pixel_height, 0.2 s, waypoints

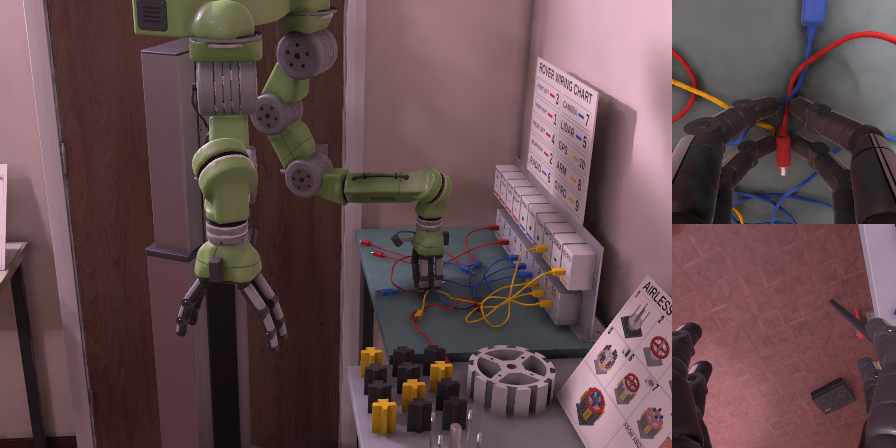R -153 622 1141, 0 100 0, 96 0 -29, 126, tips 18 -74 147, 18 74 147, -18 74 147, -18 -74 147. L 226 888 1867, 0 100 3, -17 -3 98, 7, tips 18 12 146, 18 -12 146, -18 -12 147, -18 12 147. Base. Camera 918, 0 37 93, 100 -1 0

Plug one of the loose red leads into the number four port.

R230329297500500500500 L425286021498500500501t500500500i500500500m500509496r500491497
